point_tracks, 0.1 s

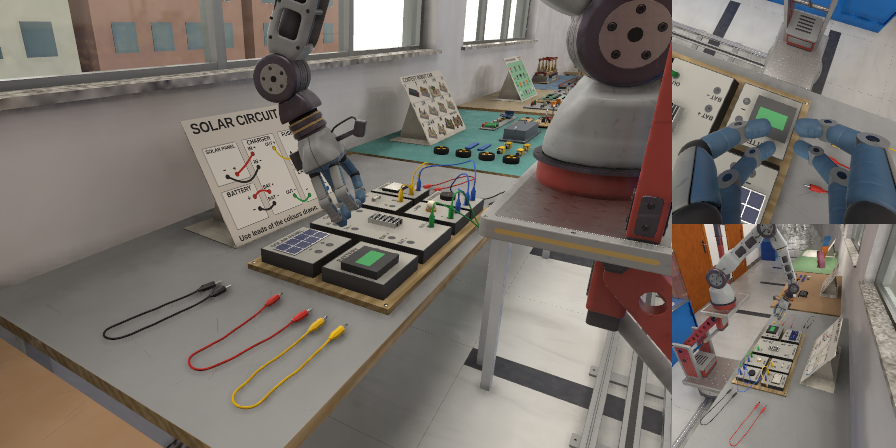R 27 -22 845, 45 86 22, -21 34 -92, 22, tips 18 -20 131, 18 18 128, -18 18 147, -18 -18 147. Base. Camera 451, -1 -93 -37
0: (319.0, 148.1, 0.819)
1: (352.9, 206.5, 0.864)
2: (348.6, 214.1, 0.826)
3: (0.018, -0.020, 0.131)
4: (0.018, 0.018, 0.128)
5: (-0.018, 0.018, 0.147)
6: (-0.018, -0.018, 0.147)
base: (0.000, 0.000, 0.000)

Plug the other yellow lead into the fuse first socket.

0: (308.3, 159.2, 0.801)
1: (346.6, 213.9, 0.854)
2: (346.0, 222.3, 0.815)
3: (0.018, -0.020, 0.130)
4: (0.018, 0.017, 0.128)
5: (-0.018, 0.018, 0.146)
6: (-0.018, -0.018, 0.146)
